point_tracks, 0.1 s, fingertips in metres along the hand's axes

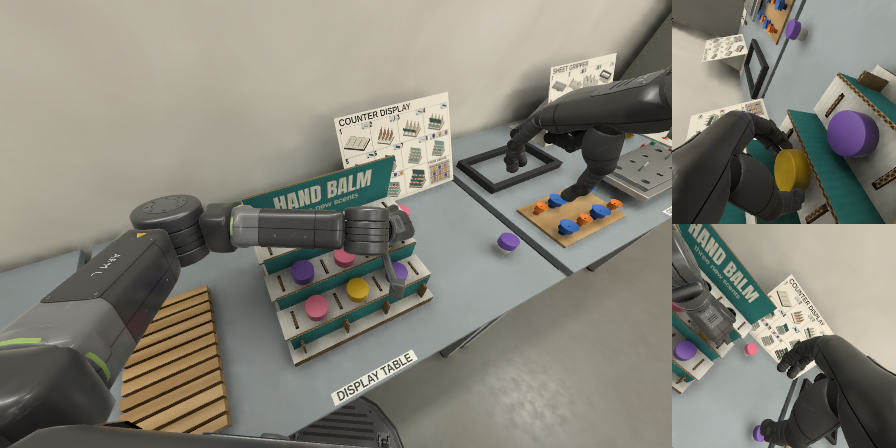R 273 -64 341, 19 56 81, -50 -66 57, 57, tips 15 11 124, 24 82 125, 7 83 125, -10 40 66, -21 39 60. L 110 37 606, -19 24 95, -91 33 -26, 43, tips 15 -19 124, 24 -76 126, 7 -77 126, -10 -43 56, -22 -42 51. Base. Head 4 49. Camera 1474, 0 -66 -75
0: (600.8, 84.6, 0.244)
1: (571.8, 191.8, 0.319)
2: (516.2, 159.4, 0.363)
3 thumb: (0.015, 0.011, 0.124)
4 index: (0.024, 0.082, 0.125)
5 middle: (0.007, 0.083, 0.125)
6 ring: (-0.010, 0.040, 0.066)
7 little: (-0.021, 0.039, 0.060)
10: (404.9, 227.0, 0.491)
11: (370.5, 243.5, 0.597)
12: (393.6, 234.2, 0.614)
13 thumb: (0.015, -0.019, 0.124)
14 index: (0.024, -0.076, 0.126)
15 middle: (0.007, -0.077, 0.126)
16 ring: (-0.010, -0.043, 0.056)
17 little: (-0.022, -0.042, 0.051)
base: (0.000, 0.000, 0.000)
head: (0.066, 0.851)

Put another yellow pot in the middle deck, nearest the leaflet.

0: (600.6, 84.6, 0.244)
1: (571.8, 191.8, 0.319)
2: (516.1, 159.4, 0.363)
10: (404.9, 227.5, 0.492)
11: (370.6, 243.9, 0.598)
12: (393.5, 234.7, 0.614)
13 thumb: (0.015, -0.017, 0.124)
14 index: (0.024, -0.077, 0.126)
15 middle: (0.007, -0.078, 0.126)
17 little: (-0.021, -0.042, 0.051)
head: (0.068, 0.851)
